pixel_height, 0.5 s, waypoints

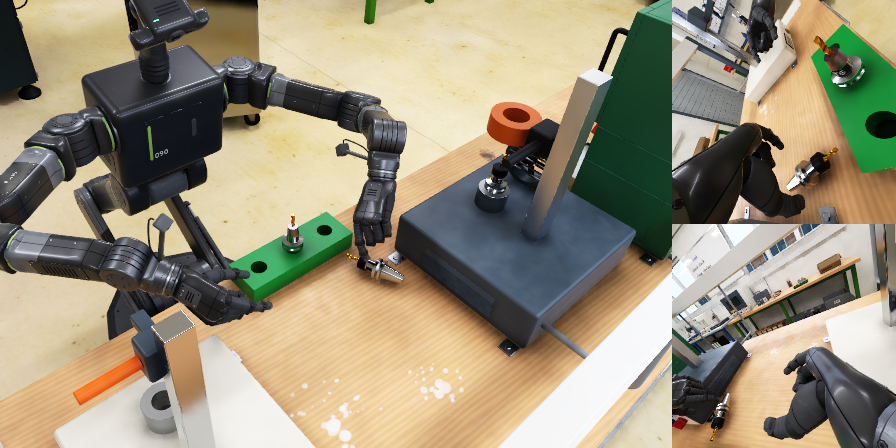R -101 822 700, 75 43 50, 55 0 -83, 46, tips 15 5 124, 15 88 126, 6 43 74, -10 40 66, -21 39 60. L 131 872 882, 28 95 -15, 48 0 88, 49, tips 16 -3 124, 15 -90 125, 7 -44 74, -10 -40 66, -22 -39 60. Camera 962, 4 68 73, 100 -6 0

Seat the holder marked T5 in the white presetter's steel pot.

R253289140500500500501t500500500i500500500m500500500r500500500l500500500 L372249070499500499497t500498500i500502500m500500499r500500500l501500500
